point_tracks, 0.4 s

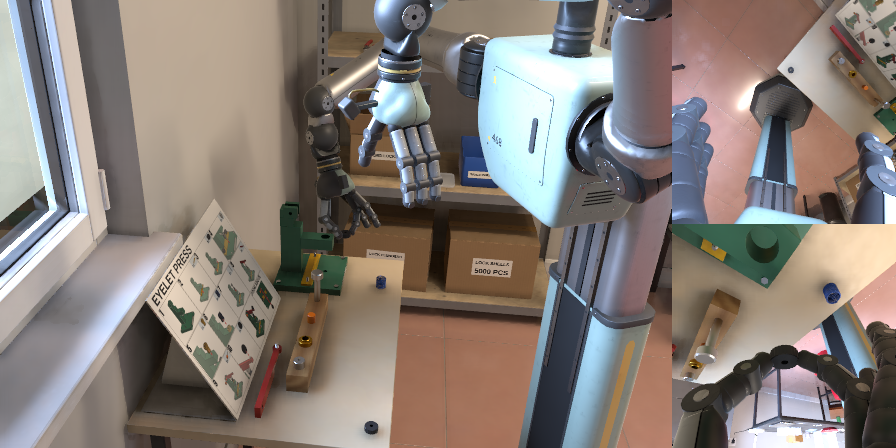R 21 15 1632, 23 97 10, 84 -25 48, 19, tips 0 -19 145, 23 78 145, 0 18 146, -23 78 145. L 83 -73 1003, -2 88 47, -50 -41 76, 126, tips 0 76 145, 23 -74 147, 0 -74 147, -23 -74 147. Base. Camera 944, 1 -88 -47
0: (332.1, 180.7, 1.619)
1: (336.9, 231.4, 1.622)
2: (350.5, 227.2, 1.641)
3: (0.000, -0.019, 0.145)
4: (0.023, 0.078, 0.145)
5: (0.000, 0.018, 0.146)
6: (-0.023, 0.078, 0.145)
10: (396.6, 94.5, 0.947)
11: (364.8, 156.8, 1.058)
12: (421.1, 192.2, 0.947)
13: (0.000, 0.076, 0.145)
14: (0.023, -0.074, 0.147)
15: (0.000, -0.074, 0.147)
16: (-0.023, -0.074, 0.147)
base: (0.000, 0.000, 0.000)

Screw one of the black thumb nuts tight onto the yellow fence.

0: (327.3, 168.8, 1.713)
1: (333.1, 216.2, 1.718)
2: (341.6, 214.0, 1.728)
3: (0.000, -0.003, 0.139)
5: (0.000, -0.005, 0.136)
10: (396.4, 94.7, 0.946)
11: (364.7, 157.0, 1.058)
12: (420.9, 192.4, 0.947)
